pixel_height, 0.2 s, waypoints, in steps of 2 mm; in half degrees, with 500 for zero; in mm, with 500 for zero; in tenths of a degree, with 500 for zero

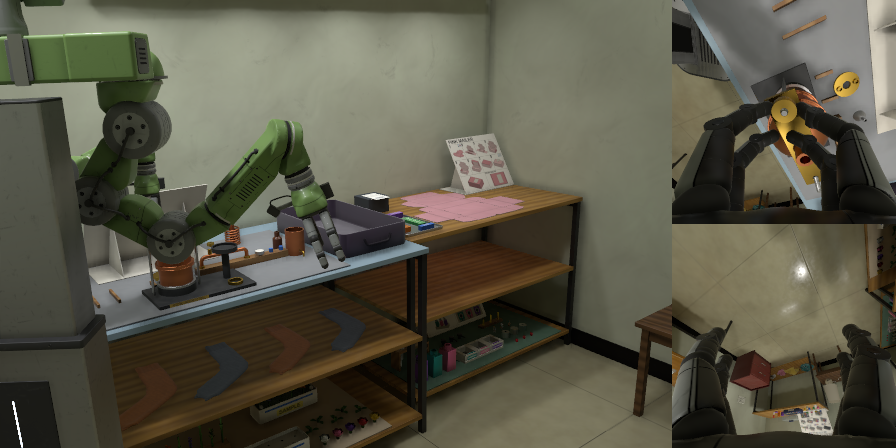R -29 387 1223, 34 94 3, -9 0 100, 126, tips 18 -74 147, 18 74 147, -18 74 147, -18 -74 147. L -553 436 1672, 0 100 0, -19 0 98, 22, tips 18 19 147, 18 -19 146, -18 -13 145, -18 11 144. Base. Camera 1454, -1 26 96, 100 4 0

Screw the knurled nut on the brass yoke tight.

R328247534500500500500t500500500i500500500m500500500r500500500 L149224509500559500485t500494498i500508497m500500500r500500500
